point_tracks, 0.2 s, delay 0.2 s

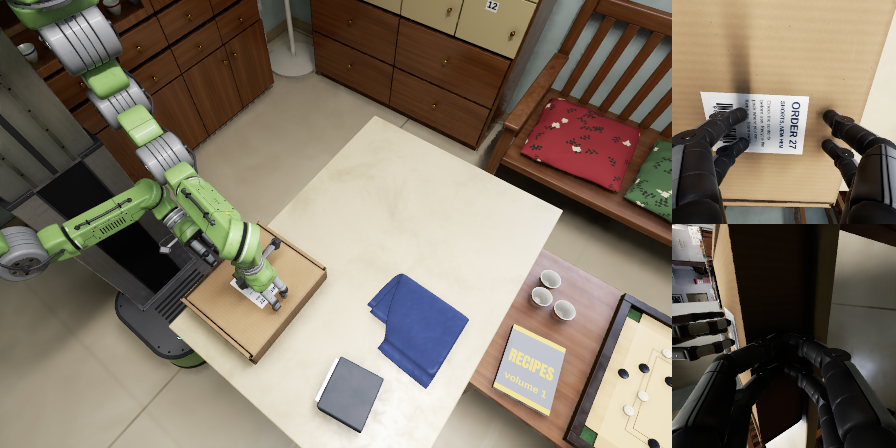R -317 101 1059, 70 70 15, -38 19 91, 0, tips 19 -5 145, 18 4 146, -18 5 146, -18 -4 146. L -180 164 962, 3 52 86, 81 49 -33, 78, tips 18 48 147, 18 -46 147, -18 -47 147, -18 52 147. Base. Camera 995, -2 -51 -86
0: (186.9, 229.2, 1.041)
1: (220.1, 259.4, 1.050)
2: (219.3, 260.1, 1.068)
3: (0.019, -0.005, 0.145)
4: (0.018, 0.004, 0.146)
5: (-0.018, 0.005, 0.146)
6: (-0.018, -0.004, 0.146)
10: (252.8, 268.5, 0.859)
11: (277.9, 299.4, 0.946)
12: (248.6, 277.9, 0.978)
13: (0.018, 0.048, 0.147)
14: (0.018, -0.046, 0.147)
15: (-0.018, -0.047, 0.147)
16: (-0.018, 0.052, 0.147)
base: (0.000, 0.000, 0.000)

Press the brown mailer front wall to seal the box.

0: (189.7, 231.6, 1.037)
1: (223.1, 261.8, 1.045)
2: (222.2, 262.5, 1.063)
3: (0.019, 0.015, 0.134)
4: (0.018, -0.027, 0.126)
5: (-0.018, -0.027, 0.126)
6: (-0.018, 0.027, 0.126)
10: (252.6, 268.1, 0.861)
11: (278.1, 299.5, 0.947)
12: (247.8, 277.4, 0.980)
14: (0.018, -0.050, 0.147)
15: (-0.018, -0.048, 0.147)
16: (-0.018, 0.047, 0.146)
